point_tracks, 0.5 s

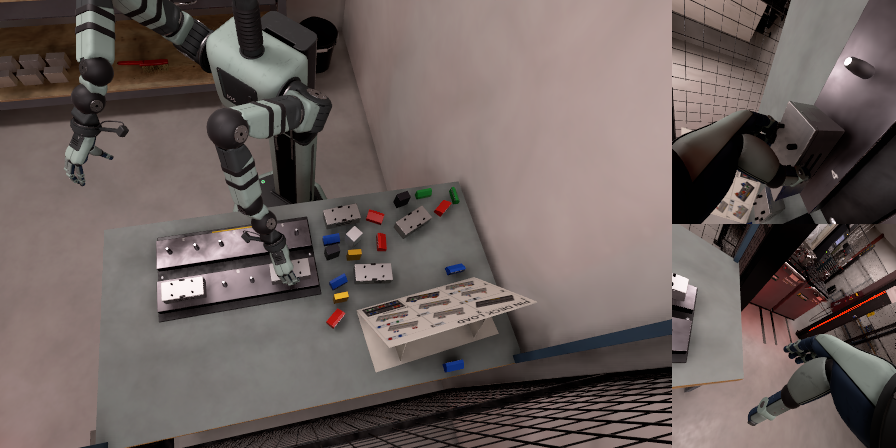R -646 -147 1058, -8 41 91, -56 73 -38, 81, tips 13 -10 103, 18 89 104, 3 90 105, -11 90 102. L -144 143 1208, 26 32 91, -20 -90 38, 50, tips 12 -8 105, 18 -71 105, 4 -71 106, -10 -71 102. Base. Camera 2129, 8 -41 -91
0: (70.7, 141.6, 0.949)
1: (109.1, 155.8, 1.077)
2: (79.3, 181.3, 1.038)
3: (0.013, -0.010, 0.103)
4: (0.018, 0.089, 0.104)
5: (0.003, 0.090, 0.105)
6: (-0.011, 0.090, 0.102)
10: (272.2, 260.3, 1.099)
11: (286.3, 258.9, 1.221)
12: (289.9, 280.5, 1.194)
13: (0.012, -0.008, 0.105)
14: (0.018, -0.071, 0.105)
15: (0.004, -0.071, 0.106)
16: (-0.010, -0.071, 0.102)
base: (0.000, 0.000, 0.000)

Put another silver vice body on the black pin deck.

0: (70.7, 141.0, 0.949)
1: (109.0, 155.3, 1.077)
2: (79.2, 180.8, 1.039)
10: (272.5, 262.3, 1.116)
11: (286.7, 263.1, 1.236)
12: (289.5, 279.7, 1.215)
13: (0.013, -0.045, 0.095)
14: (0.017, -0.051, 0.102)
15: (0.004, -0.059, 0.103)
16: (-0.010, -0.065, 0.101)
